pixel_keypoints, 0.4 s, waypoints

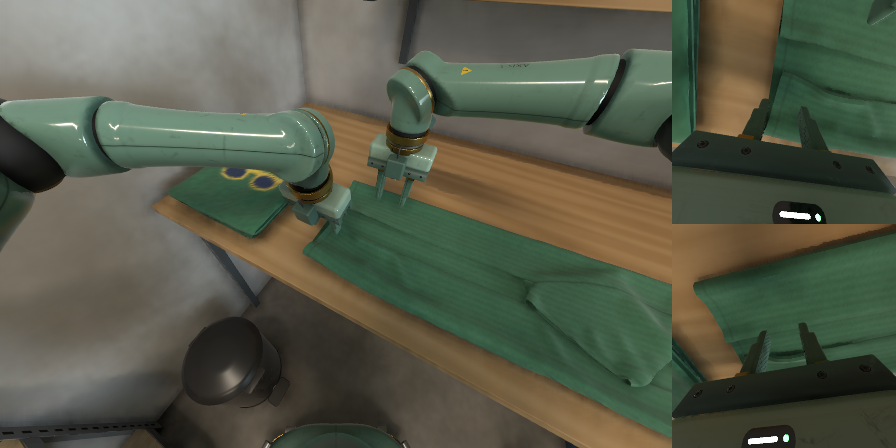R 119 -61 492, 0 65 76, 89 34 -29, 40. L -21 -2 463, 12 46 88, 87 38 -32, 40. Base. Head 0 50. Camera 414, 0 -64 -77

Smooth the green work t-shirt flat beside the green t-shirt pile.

R524373629508435606531447609 L473464491502514501476499500 B500500500
